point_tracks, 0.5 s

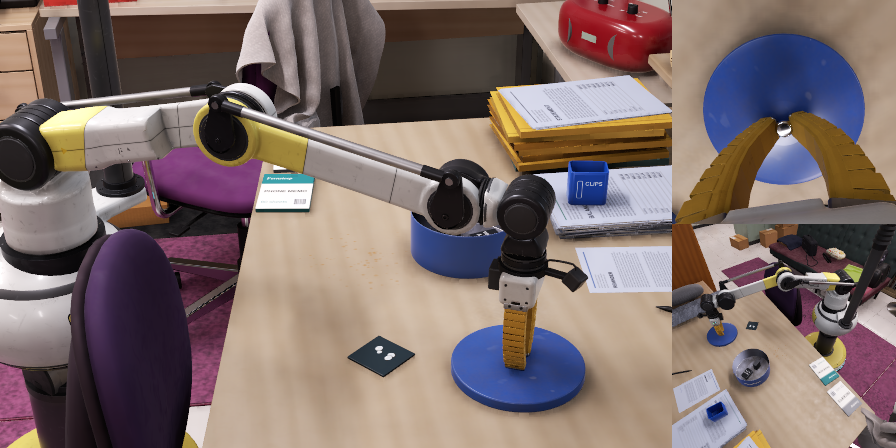R 274 203 1630, 4 87 49, -35 47 -81, 14. Camera 1007, -3 -87 -49
0: (520.8, 290.8, 1.571)
1: (519.4, 351.5, 1.644)
2: (514.6, 364.4, 1.616)

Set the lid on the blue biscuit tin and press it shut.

0: (522.1, 263.2, 1.551)
1: (519.6, 328.3, 1.618)
2: (516.8, 335.8, 1.602)
